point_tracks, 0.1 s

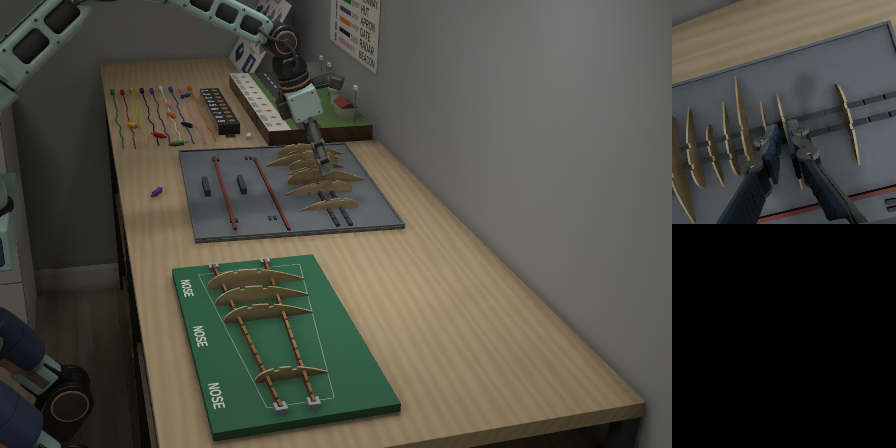R -24 -125 1745, 30 83 47, 23 42 -88, 11. Base. Camera 1537, 3 -91 -42
0: (305.3, 112.5, 1.688)
1: (321.8, 160.8, 1.758)
2: (325.0, 166.0, 1.731)
base: (0.000, 0.000, 0.000)

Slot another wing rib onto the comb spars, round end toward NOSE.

0: (305.2, 114.8, 1.690)
1: (321.7, 163.0, 1.760)
2: (324.9, 168.3, 1.733)
